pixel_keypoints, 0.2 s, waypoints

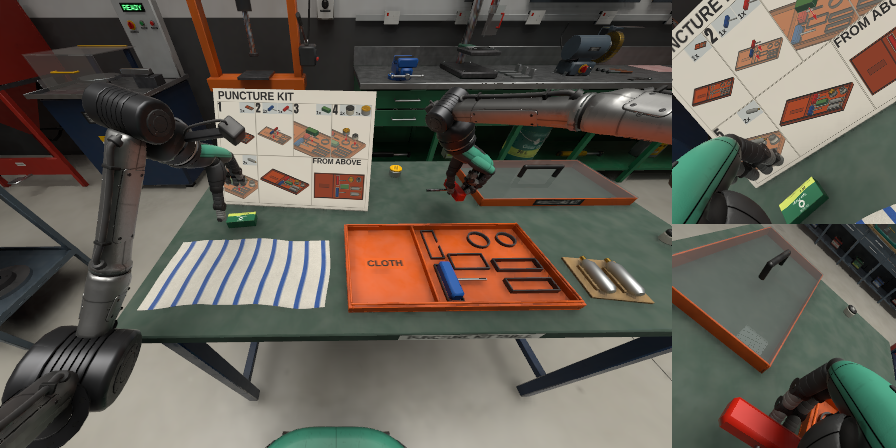R 314 -88 573, 0 72 69, 100 -4 4, 18, tips 15 28 124, 23 61 126, 6 61 125, -10 42 56, -22 41 51. L -218 -57 467, 0 72 69, 0 69 -72, 96, tips 15 12 123, 21 -106 124, 4 -106 125, -13 -107 122, -28 -104 102. Base. Head 0 34. Camera 1263, 0 -72 -69

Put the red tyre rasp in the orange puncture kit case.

R640383483616452481623450489t503529489i498484494m499487494r500500501l500500500 L373373497385485498404435498 B500500500 E500500
